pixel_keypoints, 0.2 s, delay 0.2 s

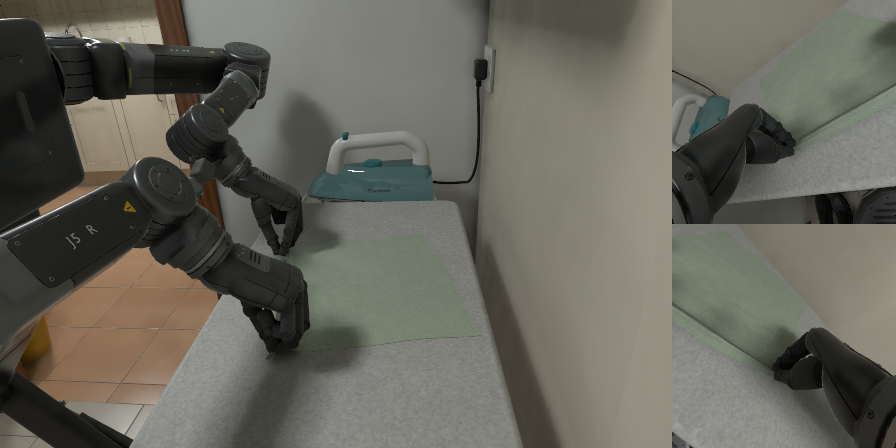R -68 138 564, 8 90 42, 99 -11 5, 0, tips 15 38 126, 24 48 125, 6 49 126, -10 41 64, -21 39 58. L -90 37 785, 7 90 42, -99 10 -5, 0, tips 15 -39 126, 24 -49 125, 6 -49 127, -10 -40 64, -21 -39 58. Camera 1254, -7 -90 -42

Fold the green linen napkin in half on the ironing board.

R438498474441638477457636477t502520492i498494498m499491495r500500496l501500496 L443399483444505483456504484t502479492i497508497m499509496r500500496l501499496
